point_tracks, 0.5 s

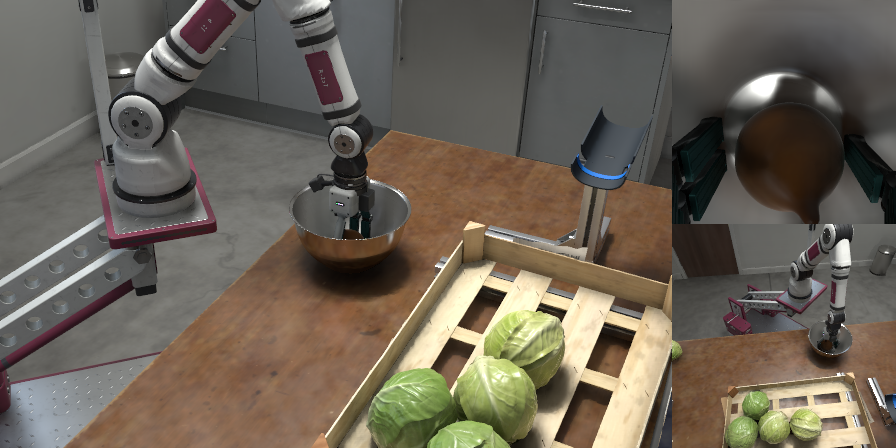R 26 44 1719, -1 85 53, -45 47 -76, 89. Camera 979, 0 -85 -53
0: (348.8, 193.4, 1.655)
1: (359.6, 232.2, 1.760)
2: (335.9, 258.5, 1.678)

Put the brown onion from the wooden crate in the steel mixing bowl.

0: (348.6, 182.8, 1.642)
1: (359.6, 222.4, 1.747)
2: (335.5, 248.8, 1.664)
